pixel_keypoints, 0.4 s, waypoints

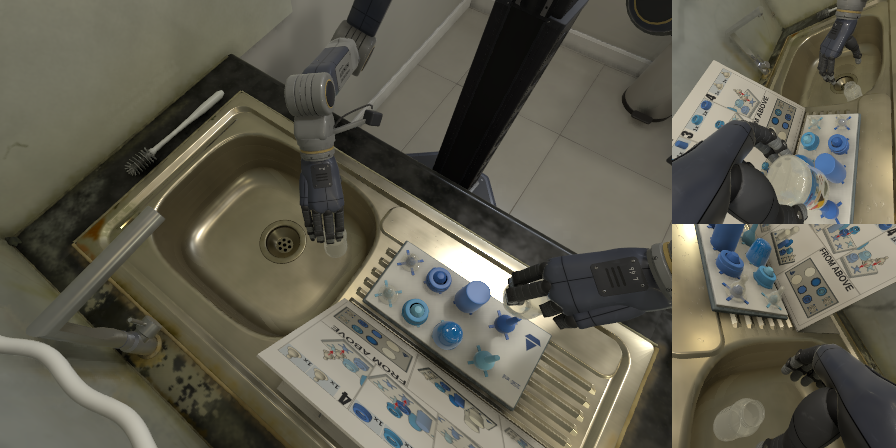R -8 -17 728, 2 46 89, 13 88 -46, 81, tips 15 -1 125, 21 95 125, 4 94 126, -12 95 122, -28 95 107. L 271 88 480, 3 39 92, 100 -6 0, 50, tips 15 -12 124, 24 -77 126, 6 -77 125, -10 -43 56, -22 -42 51. Base. Camera 835, -4 -41 -91

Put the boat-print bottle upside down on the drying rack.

R492450523494459522496530526t500500500i500500501m500500500r500500500l500500500 L770584514733618508692622508t502481497i499510499m500509498r500500500l500500500 B500500500
